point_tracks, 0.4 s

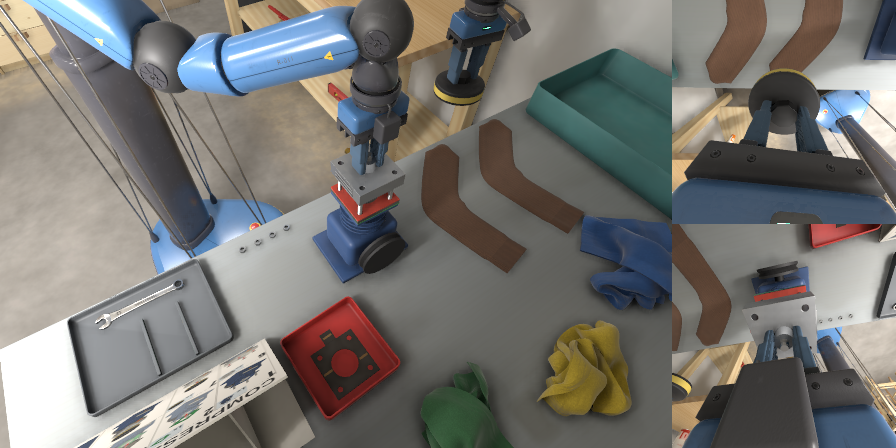R 53 -106 642, 0 57 82, -85 43 -30, 25. L 265 -315 805, 0 57 82, -93 31 -22, 36. Base. Camera 1589, 0 -57 -82
0: (373.1, 99.3, 0.544)
1: (378.1, 154.4, 0.649)
2: (355.5, 164.7, 0.635)
10: (480.0, 13.5, 0.706)
11: (450.5, 75.0, 0.799)
12: (473.6, 69.1, 0.811)
base: (0.000, 0.000, 0.000)

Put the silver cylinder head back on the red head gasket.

0: (372.1, 102.7, 0.549)
1: (371.2, 159.7, 0.650)
2: (361.3, 164.2, 0.644)
10: (479.4, 12.8, 0.705)
11: (457.6, 72.6, 0.802)
12: (465.8, 70.5, 0.806)
